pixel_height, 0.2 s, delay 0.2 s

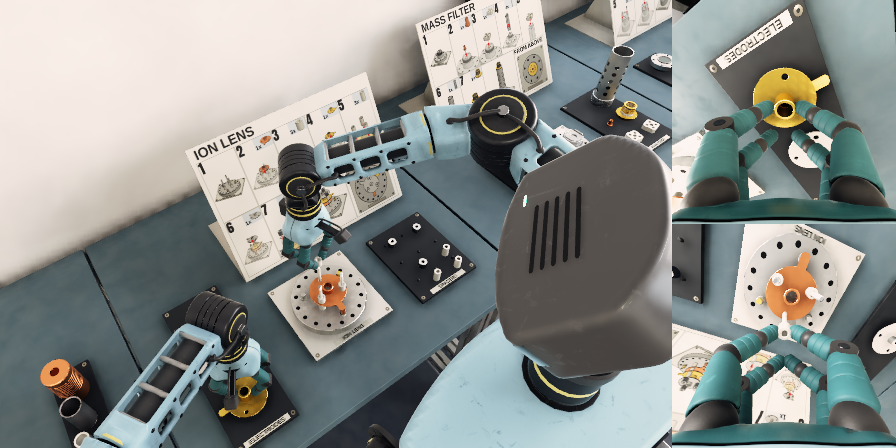R -78 769 558, 0 100 0, -57 0 -82, 8, tips 19 -11 130, 19 13 130, -19 6 128, -19 -6 128. L -193 850 346, 0 100 0, -99 0 -11, 20, tips 19 19 131, 19 -18 131, -19 -15 131, -19 17 131. Base. Camera 892, -3 77 63, 100 4 0

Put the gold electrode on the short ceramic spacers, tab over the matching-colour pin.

R309257113500500500492t500509496i500485493m500491496r500509496 L244380042500500500481t500487495i500518493m500515493r500485494 B500500500
